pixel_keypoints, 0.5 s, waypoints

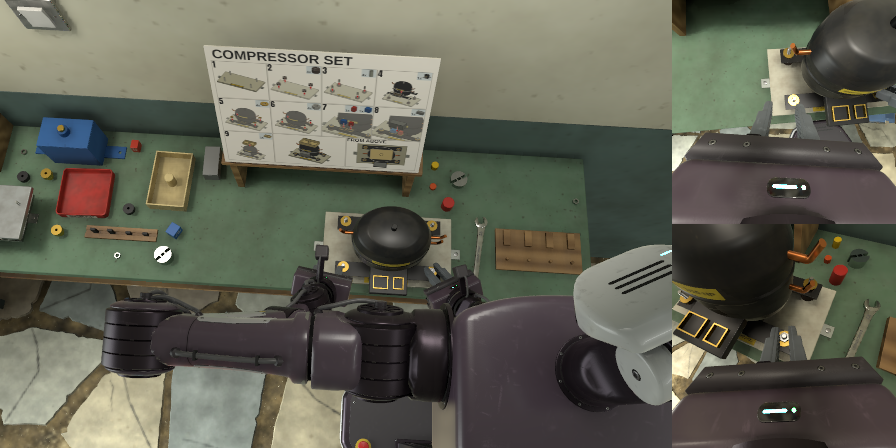R 217 105 1316, -30 -42 85, 91 -39 13, 12. L -15 96 1244, 13 -26 96, 97 21 -8, 32. Base. Camera 1339, 0 -32 -95

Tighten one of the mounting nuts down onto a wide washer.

R605615499589567502600566499 L483598500 B500500500
